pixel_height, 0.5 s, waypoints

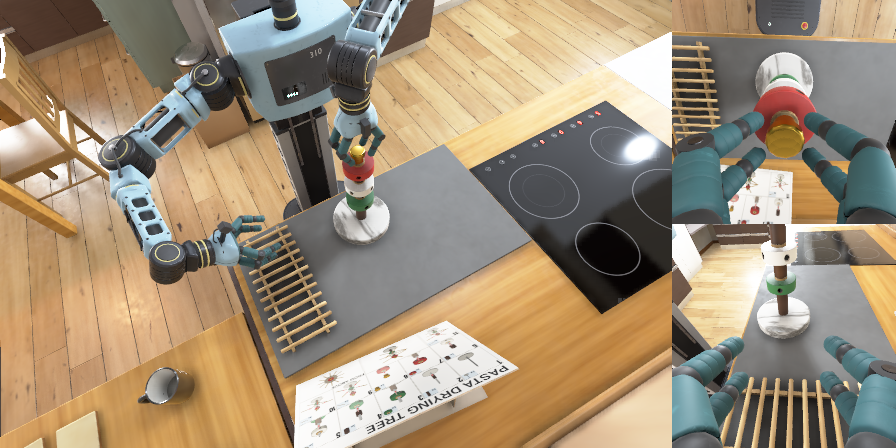R -237 719 361, 73 50 47, 52 4 -85, 68, tips 19 -42 131, 19 42 131, -19 42 131, -19 -42 131. L -8 601 510, 0 100 0, 88 0 48, 34, tips 19 25 131, 19 -25 131, -19 -25 131, -19 25 131. Base. Camera 939, -8 88 47, 100 9 0

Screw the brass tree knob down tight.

R265237220500500500501t500500500i500500500m500500500r500500500 L356150336500484500466t500474492i500536486m500534487r500465487 B500500500
